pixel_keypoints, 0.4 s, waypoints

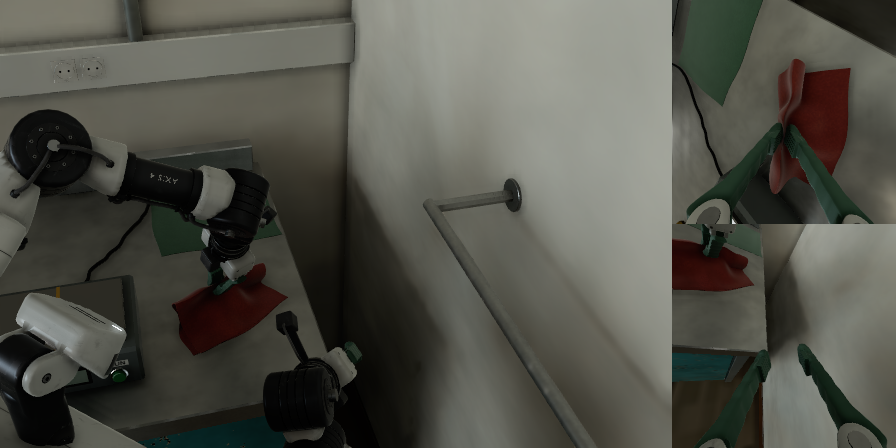R 2 216 1184, 19 0 98, 80 -58 -15, 43. L -218 111 1426, -24 50 83, 59 76 -29, 3. Camera 1878, 2 -80 -59

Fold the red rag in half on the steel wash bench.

R484729500 L388524533383562538379542538
